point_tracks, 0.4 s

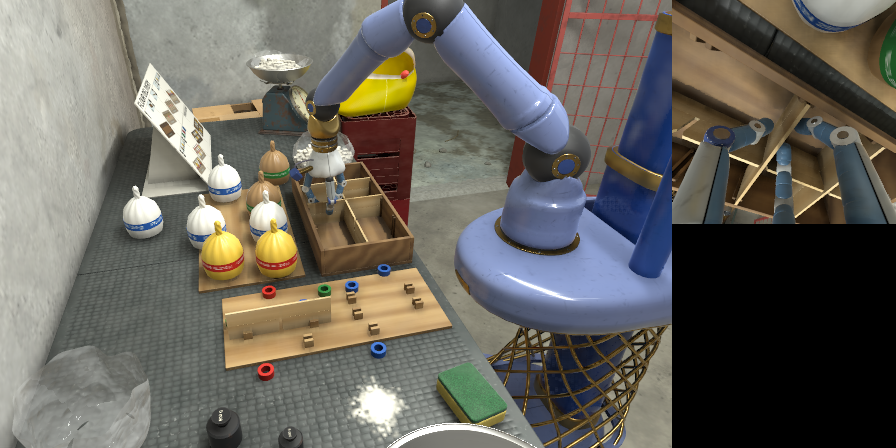R -22 -47 1153, 3 84 54, -24 -52 82, 28, tips 0 -22 147, 19 11 147, -19 11 146. Base. Camera 632, -1 -85 -53
0: (324.2, 158.5, 1.088)
1: (328.4, 208.5, 1.134)
2: (323.9, 198.9, 1.173)
3: (0.000, -0.022, 0.147)
4: (0.019, 0.011, 0.147)
5: (-0.019, 0.011, 0.146)
base: (0.000, 0.000, 0.000)

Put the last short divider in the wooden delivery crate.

0: (323.7, 148.5, 1.073)
1: (328.0, 199.6, 1.118)
2: (323.4, 190.1, 1.158)
